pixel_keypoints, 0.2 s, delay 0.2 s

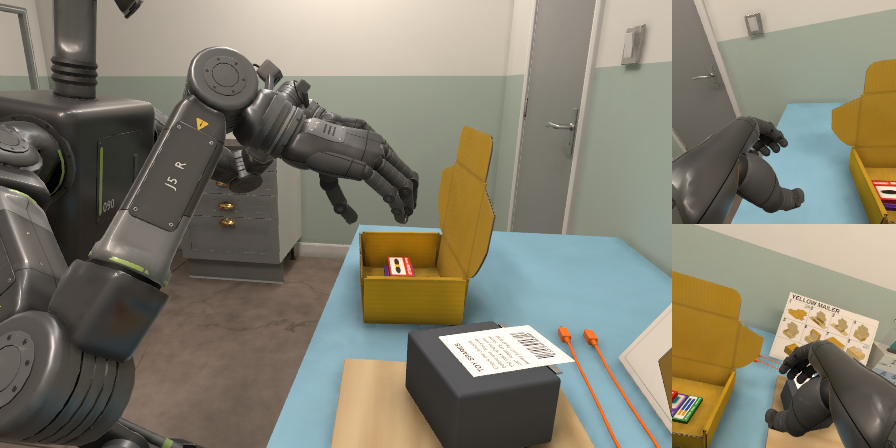R 48 -20 569, 36 75 55, 92 -20 -32, 50, tips 15 14 125, 21 79 125, 4 79 125, -12 80 122, -28 82 109. L 63 -139 1030, 39 91 -17, -91 34 -24, 59, tips 15 -10 125, 21 -85 125, 4 -85 126, -13 -87 121, -28 -88 109. Base. Camera 356, 0 -96 -29

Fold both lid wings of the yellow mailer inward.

R507369472530478510585461481t500500500i500501500m500501500r500500500l500500500 L510340497527407472554390482t500497500i500504501m500502500r500502500l500501500 B500500500
